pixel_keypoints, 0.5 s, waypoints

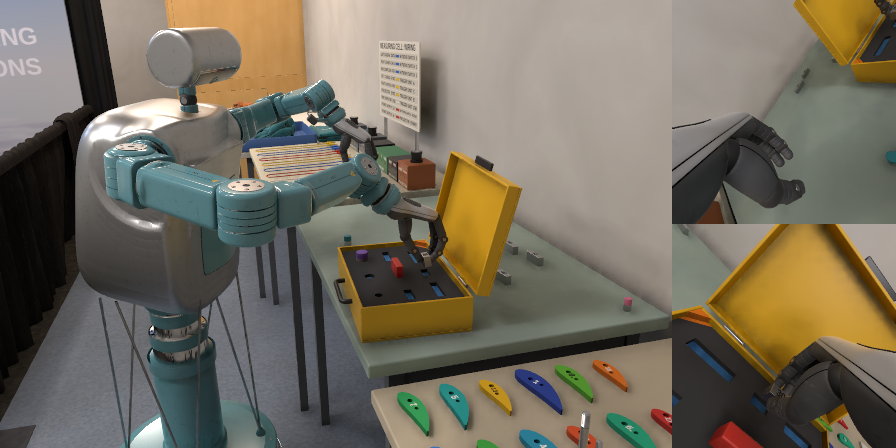R 184 62 1160, 21 94 27, 97 -23 6, 9, tips 15 33 124, 21 57 125, 4 57 125. L 60 -156 1562, 4 95 32, -98 -3 20, 30, tips 15 -24 124, 21 -69 125, 4 -69 125. Base. Camera 1347, -5 -94 -33

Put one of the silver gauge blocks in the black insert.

R578466501584550502593547501t501513495i499491497m500496498 L519350500514415500529415501t500500500i500500500m500500500 B500500500
